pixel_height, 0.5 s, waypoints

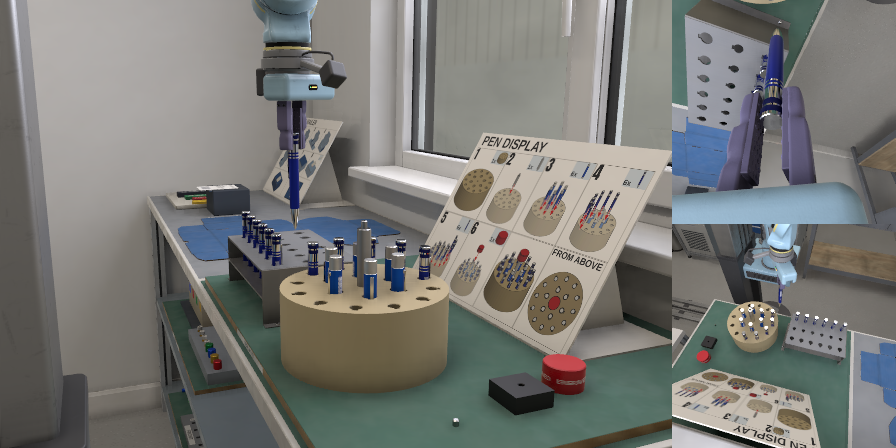R -63 62 857, 0 100 0, -59 0 -81, 14. Camera 350, 0 20 98, 100 0 0

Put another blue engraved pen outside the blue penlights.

R294162265499449500495
